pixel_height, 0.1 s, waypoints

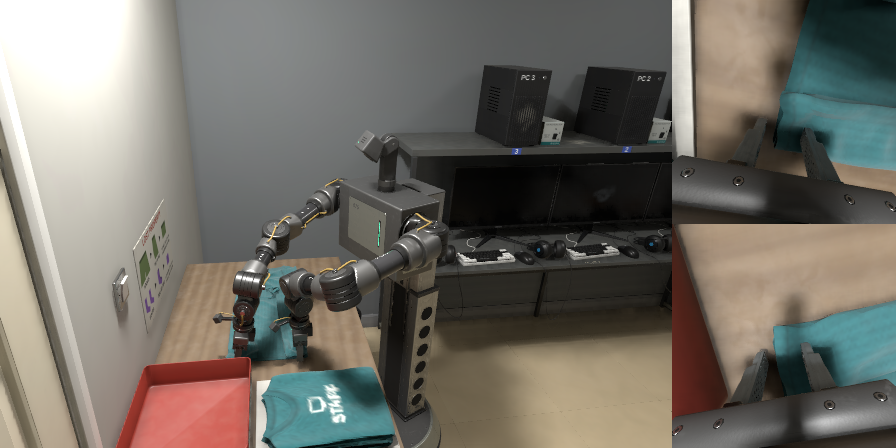R -313 1002 1211, -21 98 1, -15 -5 99, 42. L -105 1003 1235, 0 100 5, -15 -5 99, 44. Base. Camera 1025, 1 39 92, 100 -2 0

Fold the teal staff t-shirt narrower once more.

R236356018501500501500 L298352019500500500500 B500500500
